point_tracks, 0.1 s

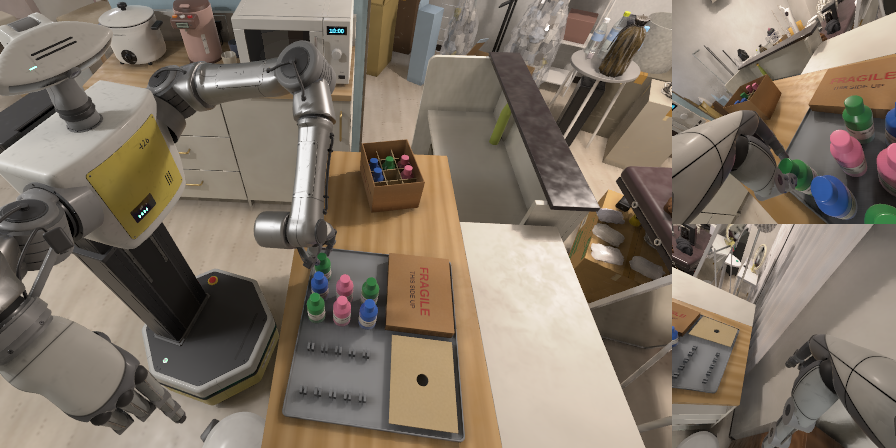R -237 203 440, 1 62 78, 88 38 -30, 71, tips 9 -10 133, 17 108 136, 6 47 81, -11 43 72. L -35 84 938, 1 62 78, -67 59 -46, 10, tips 15 -31 134, 16 -67 136, 7 -48 68, -11 -45 60. Base. Camera 900, 0 -62 -78
0: (87.6, 356.8, 0.346)
1: (115.2, 370.6, 0.454)
2: (168.4, 409.2, 0.426)
3: (0.009, -0.010, 0.133)
4: (0.017, 0.108, 0.136)
5: (0.006, 0.047, 0.081)
6: (-0.011, 0.043, 0.072)
10: (319.6, 227.0, 0.844)
11: (317.4, 258.9, 0.931)
12: (325.4, 251.6, 0.945)
13: (0.015, -0.031, 0.134)
14: (0.016, -0.067, 0.136)
15: (0.007, -0.048, 0.068)
16: (-0.011, -0.045, 0.060)
base: (0.000, 0.000, 0.000)

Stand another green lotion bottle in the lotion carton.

0: (87.4, 356.9, 0.346)
1: (115.0, 370.5, 0.454)
2: (168.5, 409.4, 0.426)
4: (0.017, 0.112, 0.134)
10: (319.6, 225.7, 0.841)
11: (318.8, 256.6, 0.931)
12: (324.1, 251.8, 0.940)
13: (0.017, -0.046, 0.130)
14: (0.018, -0.054, 0.131)
16: (-0.011, -0.045, 0.061)
